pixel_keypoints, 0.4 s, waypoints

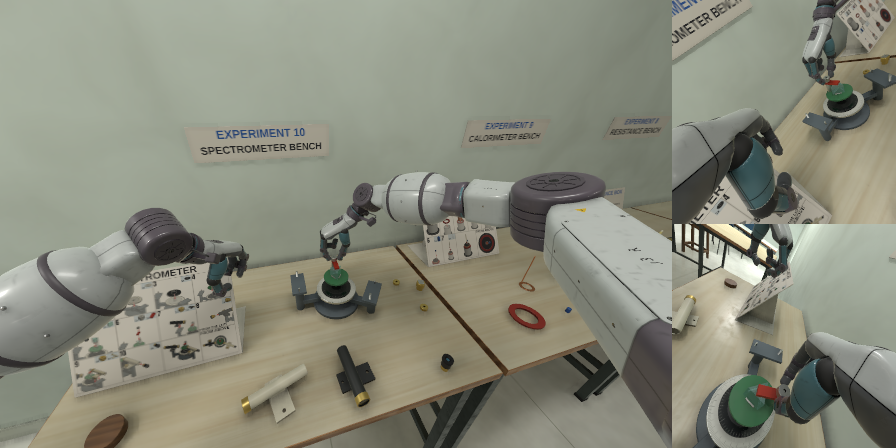R -6 118 828, 0 88 48, -100 0 1, 9, tips 21 38 153, 24 80 155, 9 56 87. L -282 163 619, 0 87 49, -19 48 -86, 18, tips 24 -31 133, 25 -86 135, 9 -54 93. Base. Head -9 29. Camera 1558, 0 -88 -48

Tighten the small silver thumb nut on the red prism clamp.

R497504500500546500495546500t484505499i515495500m500500500 L387533500392596494403578506t500500500i500500500m500500500 B500500500 E500500
